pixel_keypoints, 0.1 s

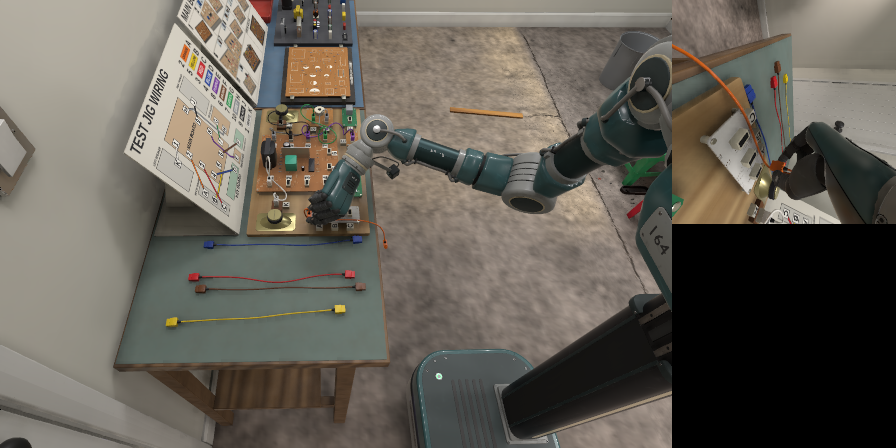R -54 -22 884, -78 37 51, 2 82 -57, 4, tips 16 34 124, 16 59 125, 7 45 62, -10 43 56, -22 42 51. Base. Camera 1550, 1 -57 -82

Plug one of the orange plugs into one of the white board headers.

R516449502473478500472487504t501513496i502487495m500500500r500500500l501499500
